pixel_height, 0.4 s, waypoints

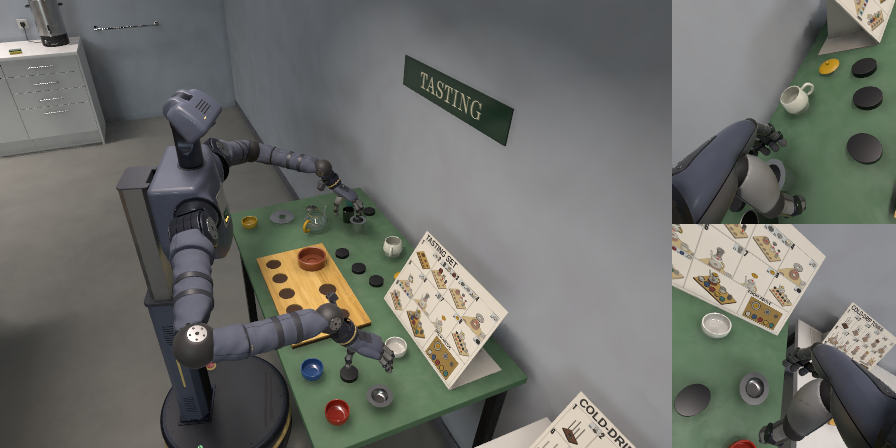R 83 1016 829, 0 100 0, 99 0 11, 86, tips 15 -4 124, 21 97 126, 4 97 125, -12 98 122, -28 98 106. L 46 1060 1621, 0 100 0, -97 0 23, 70, tips 15 -4 124, 21 -89 125, 4 -89 125, -12 -90 122, -28 -92 108. Base. Camera 1186, 0 56 83, 100 0 0

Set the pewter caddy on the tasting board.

R379386062500499499499t500500500i500500499m500500500r500500500l500500500 L348199118500500500499t500501500i500500500m500501500r500500500l500500500 B500500500
